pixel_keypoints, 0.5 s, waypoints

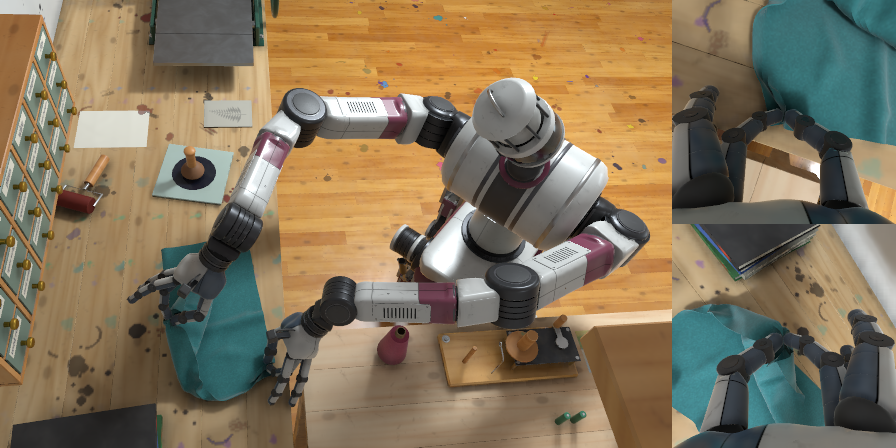R -316 176 1122, -60 73 34, -79 -60 -11, 0, tips 0 -10 144, 23 77 146, 0 7 145, -23 77 145. L -136 289 1205, -62 62 49, -37 -77 52, 0, tips 0 10 143, 23 -78 145, 0 -8 144, -23 -88 140. Camera 1189, 10 -55 -83

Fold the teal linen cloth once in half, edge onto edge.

R369569500342640501332628500t500509496i500500500m500487494r500500500 L469640475432681477435694477t500493497i500501501m500511495r500510506
